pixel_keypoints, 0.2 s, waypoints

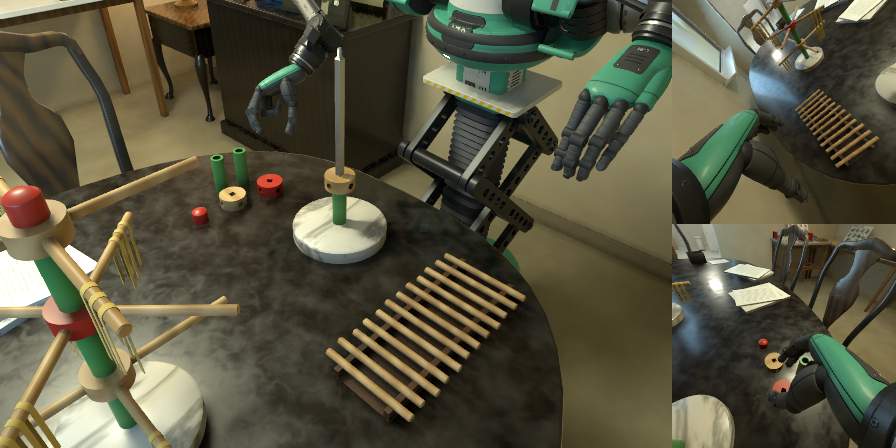R -130 -202 1024, 0 99 10, -100 -1 2, 46, tips 15 16 125, 24 76 125, 6 77 125, -10 40 66, -21 39 59. L 328 -98 636, 0 79 61, 77 -39 50, 96, tips 15 12 123, 21 -106 124, 4 -106 125, -13 -107 122, -28 -104 102. Base. Camera 627, 0 -79 -61

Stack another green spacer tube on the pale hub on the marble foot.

R421274538435358537408357537t500501500i500501500m500500500r500500500l500500500 L781250499770367499724409499 B500500500
